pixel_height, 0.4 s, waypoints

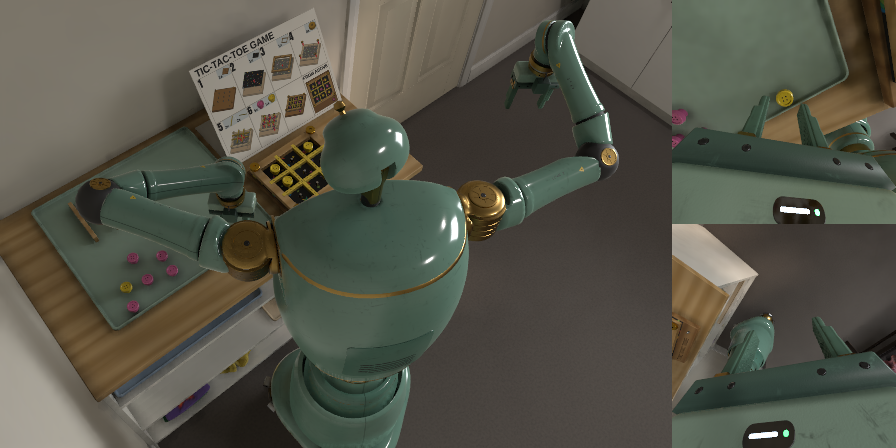R 538 1092 1056, 0 100 1, 100 0 6, 75. L -188 1317 808, 0 100 0, 100 0 -7, 40. Base. Camera 1386, 5 85 53, 100 -5 0

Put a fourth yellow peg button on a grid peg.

R523102293500500500500 L237231043500501500500 B500500500
